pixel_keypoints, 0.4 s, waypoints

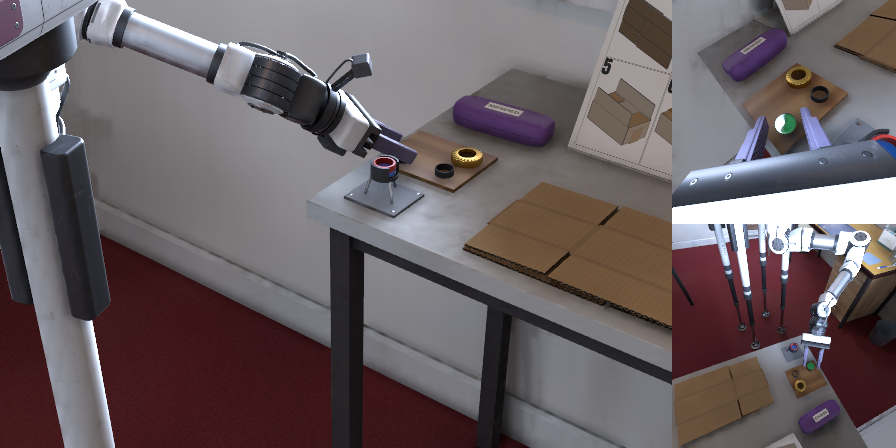R 89 -110 1582, 79 32 53, 33 50 -80, 46. Base. Camera 785, -1 -84 -54

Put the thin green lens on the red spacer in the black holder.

R495333499556370494568391504 B500500500
